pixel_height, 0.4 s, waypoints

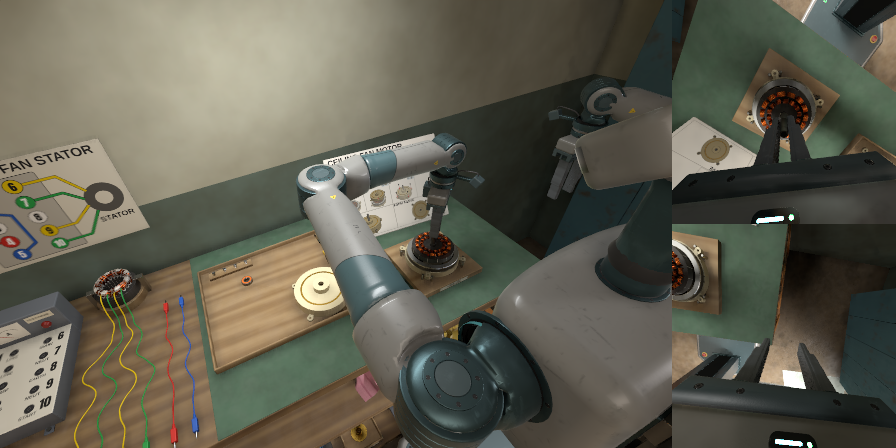R 590 553 759, 0 100 0, 90 0 43, 52. L 241 641 719, 0 100 0, -42 0 -91, 14. Base. Camera 775, -5 63 77, 100 8 0

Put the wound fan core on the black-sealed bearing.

R560190222 L434231130500500500486 B500500500
